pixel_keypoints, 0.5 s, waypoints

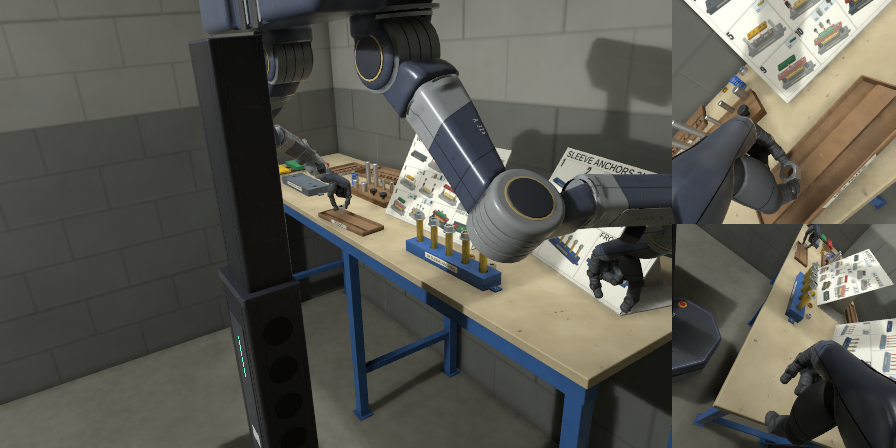R 474 127 828, 9 93 35, -35 -30 89, 23, tips 16 20 124, 15 73 125, 7 43 74, -10 41 66, -21 39 60. L 18 -64 1692, 8 93 36, -93 20 -30, 10, tips 15 -29 124, 15 -63 126, 7 -45 63, -11 -42 56, -22 -41 51. Base. Camera 595, -8 -93 -35

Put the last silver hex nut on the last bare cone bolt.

R781512500783616503763601497t500500500i500500500m500500500r500500500l500500500 L513392440513446444519444439t501491497i502509497m500500500r500500500l500500500 B500500500
